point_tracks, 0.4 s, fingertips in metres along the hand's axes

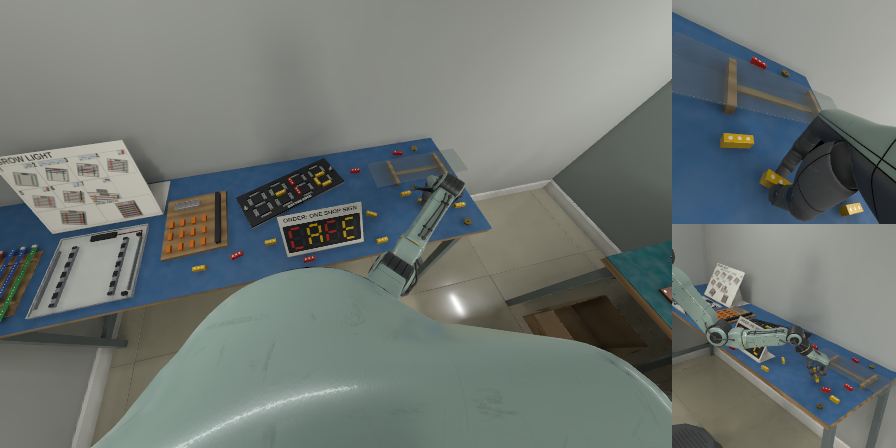R 376 -104 955, 1 51 86, 35 -81 47, 1, tips 20 41 148, 22 70 151, 8 53 80, -13 50 71. Base. Camera 799, 0 -51 -86
0: (433.8, 179.7, 0.851)
1: (422.8, 200.5, 0.950)
2: (423.6, 196.8, 0.960)
3 thumb: (0.020, 0.041, 0.148)
4 index: (0.022, 0.070, 0.151)
5 middle: (0.008, 0.053, 0.080)
6 ring: (-0.013, 0.050, 0.071)
base: (0.000, 0.000, 0.000)

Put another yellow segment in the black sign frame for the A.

0: (429.2, 168.1, 0.810)
1: (418.3, 191.0, 0.909)
2: (419.2, 187.4, 0.919)
3 thumb: (0.020, 0.048, 0.147)
4 index: (0.022, 0.063, 0.148)
5 middle: (0.008, 0.053, 0.081)
